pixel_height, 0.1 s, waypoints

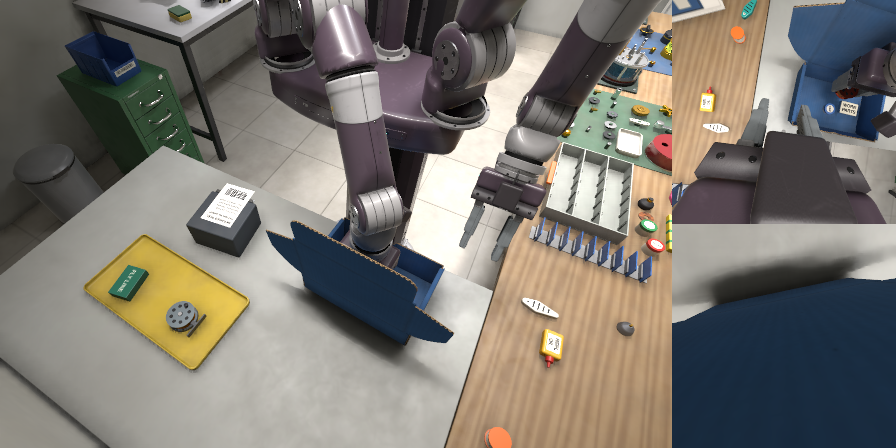R 55 621 326, -1 100 1, -84 -2 54, 52. L 242 500 327, -28 82 -50, -88 0 48, 42. Base. Camera 710, 0 80 60, 100 0 0

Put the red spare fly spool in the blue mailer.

R363293037499500499490 L479245210501500500500 B501499500
